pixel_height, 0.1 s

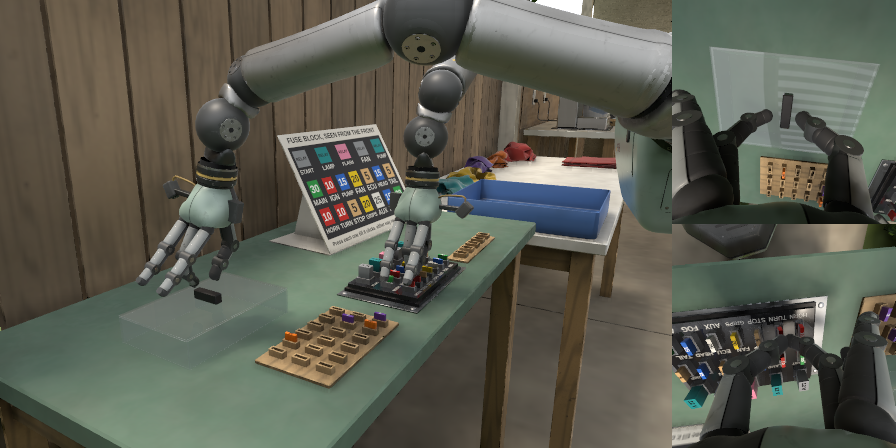R 141 318 879, -6 99 -10, -52 -12 -84, 0, tips 0 -3 143, 23 87 142, 0 7 146, -23 78 145. L -208 282 757, -19 98 2, 52 8 85, 26, tips 0 23 144, 23 -99 133, 0 -21 146, -23 -101 131. Base. Camera 373, 0 26 97, 100 1 0

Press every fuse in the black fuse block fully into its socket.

R415270048500500500500t500520488i500502498m500465477r500501500 L204273091500500500501t500500500i500496496m500500500r500497497 B500500500
